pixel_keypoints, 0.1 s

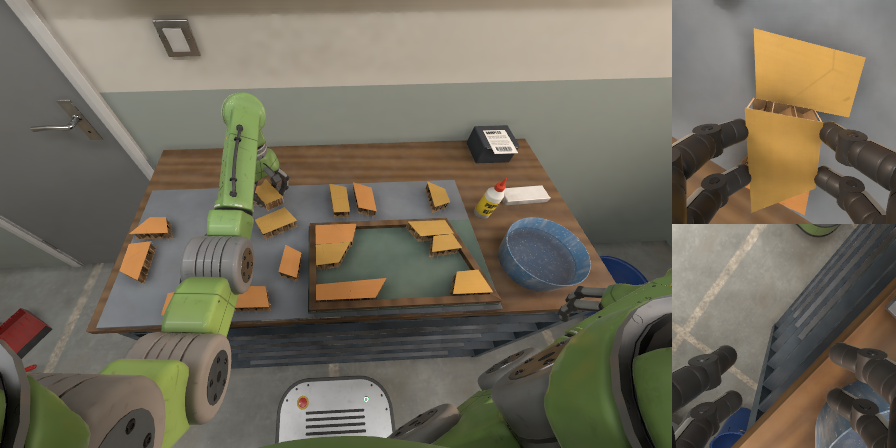R 518 207 577, 0 56 83, -69 -60 40, 64, tips 18 -40 147, 18 40 147, -18 40 147, -18 -40 146. L -189 -85 784, 0 55 84, -77 53 -35, 47, tips 18 31 146, 18 -32 146, -18 -31 146, -18 30 146. Base. Head -3 56. Camera 704, 0 -56 -83

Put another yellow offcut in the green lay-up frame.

R803622500775675498728625502t500500500i500500500m500500500r500500499 L447413488444464498462456480t500491498i500513497m500513497r500486497 B500500500
